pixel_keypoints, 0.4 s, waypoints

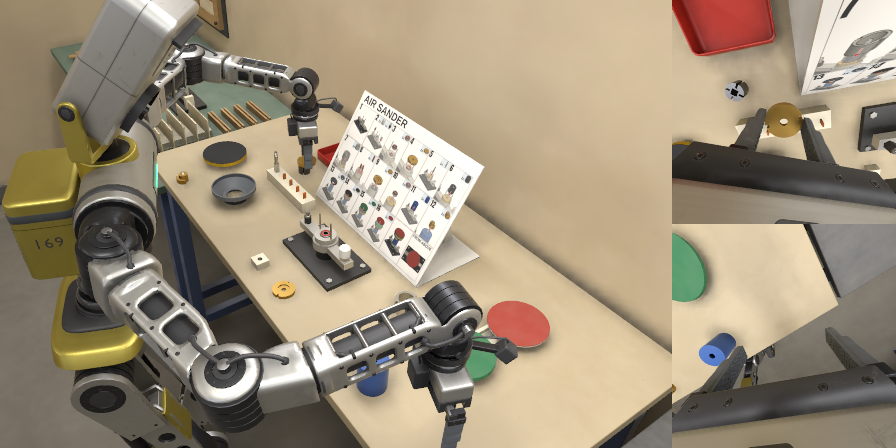R 147 275 903, -1 79 61, 22 60 -77, 110. L -75 -171 1572, 0 78 62, 16 61 -77, 49. Base. Camera 934, 0 -79 -62

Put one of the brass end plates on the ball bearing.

R606695500 L478362408480438414478418412 B500500500
